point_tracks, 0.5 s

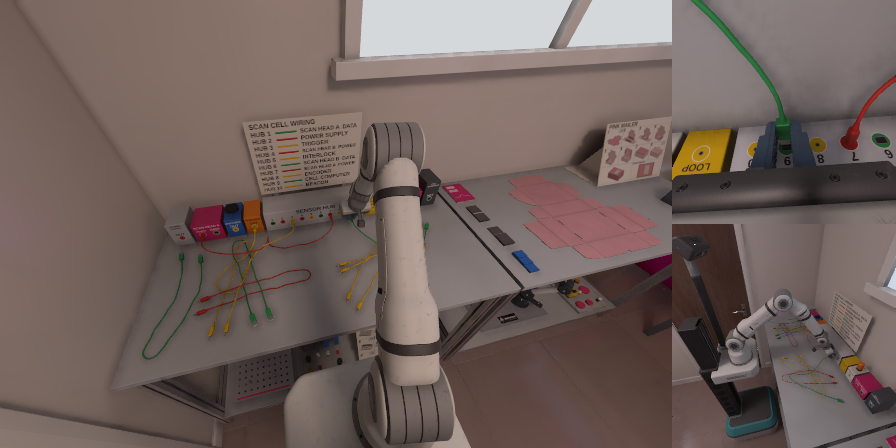R 63 -31 1004, -10 35 93, -97 16 -17, 14. Base. Camera 727, 0 -72 -70
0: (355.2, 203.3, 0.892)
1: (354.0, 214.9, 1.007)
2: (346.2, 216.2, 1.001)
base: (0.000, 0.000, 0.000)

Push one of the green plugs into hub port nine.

0: (353.8, 200.2, 0.905)
1: (351.2, 212.2, 1.019)
2: (346.6, 212.9, 1.015)
